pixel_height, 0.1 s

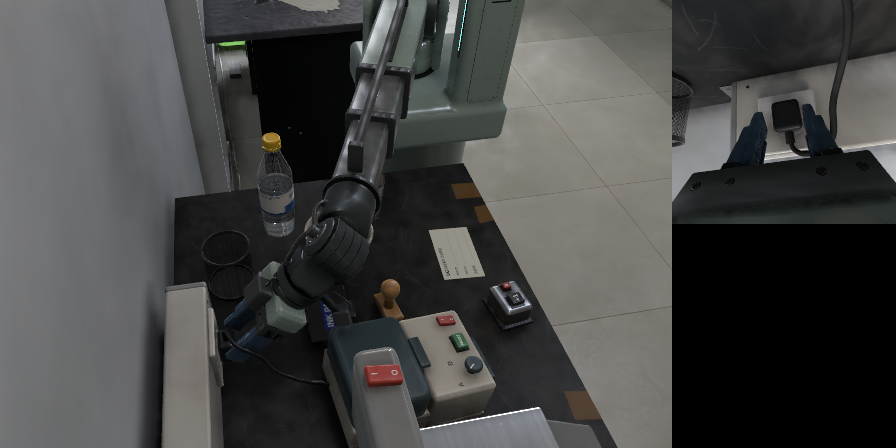R -144 717 488, -66 74 -12, 18 0 -98, 46. Camera 818, 0 70 71, 100 0 0

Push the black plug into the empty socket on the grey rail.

R251327124499500499501
